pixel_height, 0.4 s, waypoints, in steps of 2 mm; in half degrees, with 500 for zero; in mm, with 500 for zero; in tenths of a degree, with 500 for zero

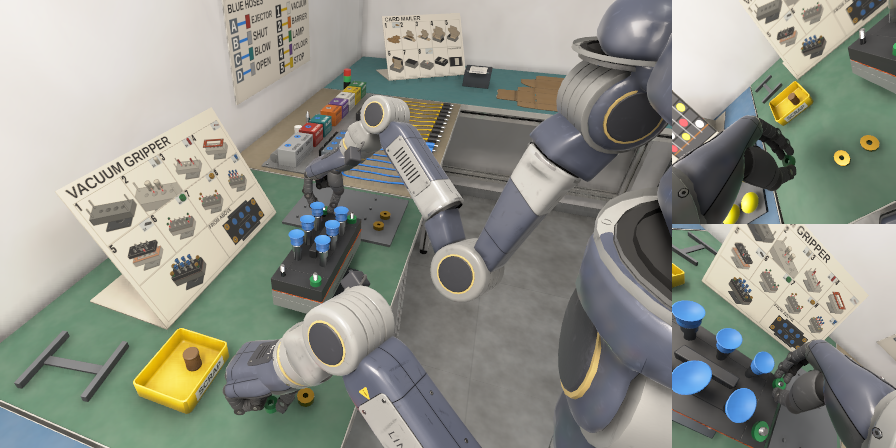R -24 478 746, 0 100 0, -94 0 33, 12, tips 15 33 125, 24 59 126, 7 60 125, -10 42 58, -21 42 52. L -86 516 327, 0 100 0, 93 0 -37, 13, tips 15 -31 125, 24 -58 125, 6 -59 126, -10 -41 59, -22 -40 53. Base. Camera 1411, 0 57 82, 100 0 0

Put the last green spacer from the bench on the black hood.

R323208463500500500488t501509498i499495498m500495498r500500500l501499501 L267358465499499500488t500494499i499503500m500504498r500500501l500500500 B500500500
